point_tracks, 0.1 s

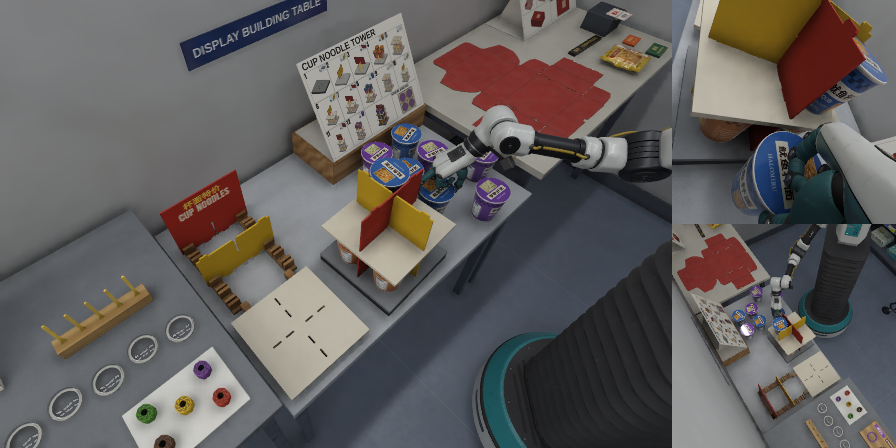R 289 -90 1090, 1 59 80, -98 17 -12, 45, tips 17 16 125, 20 35 72, 3 117 123, -10 41 66, -21 39 60. Base. Camera 975, 0 -60 -80
0: (452.4, 157.4, 0.994)
1: (453.6, 187.8, 1.094)
2: (430.8, 191.5, 1.087)
3: (0.017, 0.016, 0.125)
4: (0.020, 0.035, 0.072)
5: (0.003, 0.117, 0.123)
6: (-0.010, 0.041, 0.066)
7: (-0.021, 0.039, 0.060)
base: (0.000, 0.000, 0.000)

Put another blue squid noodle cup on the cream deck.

0: (462.7, 147.2, 0.949)
1: (460.4, 180.4, 1.048)
2: (442.0, 183.2, 1.042)
3: (0.016, 0.030, 0.123)
4: (0.019, 0.035, 0.072)
5: (0.004, 0.106, 0.126)
7: (-0.021, 0.039, 0.059)
